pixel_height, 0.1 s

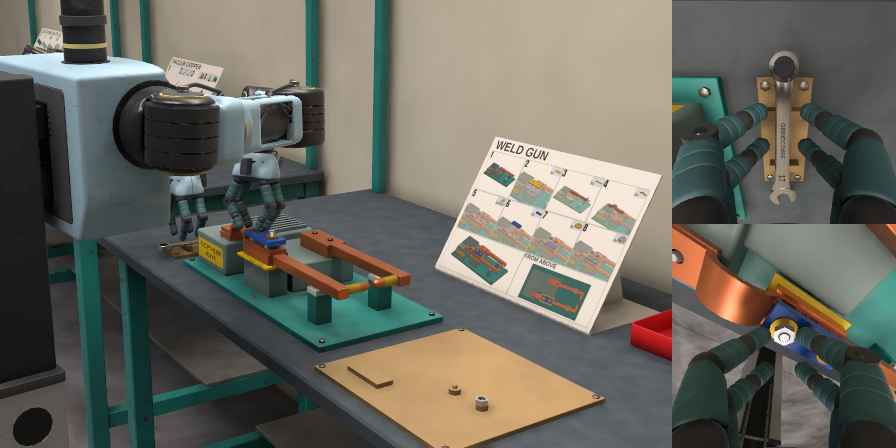R -153 482 1696, -8 98 -16, 92 1 -40, 21, tips 19 -19 131, 19 18 131, -19 18 131, -19 -18 131. L -320 571 1946, 0 100 0, -54 0 84, 27, tips 19 22 131, 19 -22 131, -19 -22 131, -19 22 131. Base. Camera 611, 0 27 96, 100 -1 0

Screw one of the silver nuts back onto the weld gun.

R258222129500422499499t500500501i500500500m500500500r500500500 L185229040500500500501t500500500i500499500m500499500r500501501 B500500500
